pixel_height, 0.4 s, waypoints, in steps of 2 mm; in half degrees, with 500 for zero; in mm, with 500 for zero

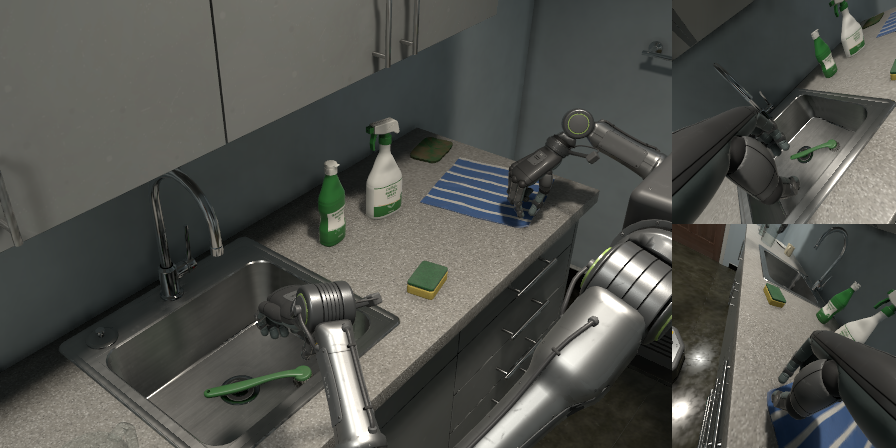R 461 999 1544, -2 100 0, -95 -2 -32, 5, tips 18 39 148, 19 72 149, 8 52 89, -12 48 79, -25 47 71. L -85 898 975, -8 98 15, 47 17 -86, 44, tips 18 -25 148, 25 -86 149, 5 -86 149, -15 -87 145, -33 -90 130. Camera 1963, -1 55 83, 100 2 0

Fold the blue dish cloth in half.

R507176506500559500501t500499500i500501500m500500500r500499499l500500500 L297339532500500500501m500500500r500500500l500500500
